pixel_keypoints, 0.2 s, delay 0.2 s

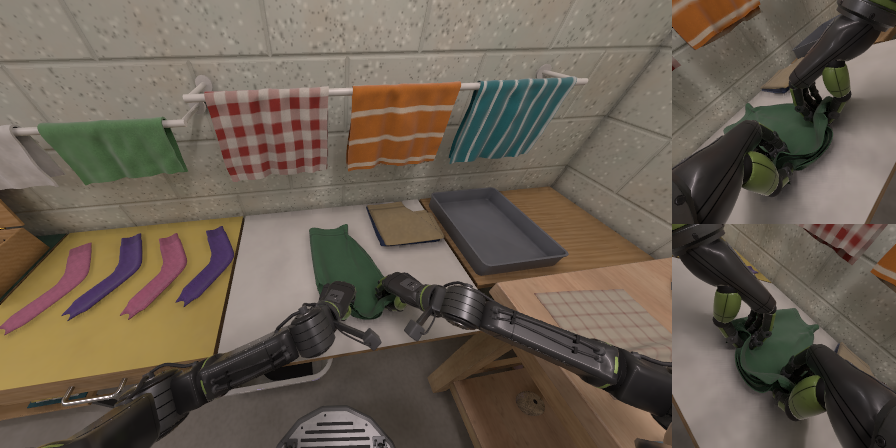R 133 211 613, -19 64 75, -54 -70 46, 7, tips 18 39 122, 21 60 124, 4 62 124, -12 60 122, -28 61 109. L 32 224 602, 15 60 79, -28 79 -55, 6, tips 17 -41 121, 21 -61 124, 4 -63 124, -13 -61 122, -28 -63 109. Base. Head -1 44. Camera 593, 0 -72 -69

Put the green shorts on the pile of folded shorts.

R566586507549619511544609504t499511496i500494498m500495499r500498500l500498500 L505601507511628512512618504t500492498i499506499m501503499r500501500l500501500 B500500500
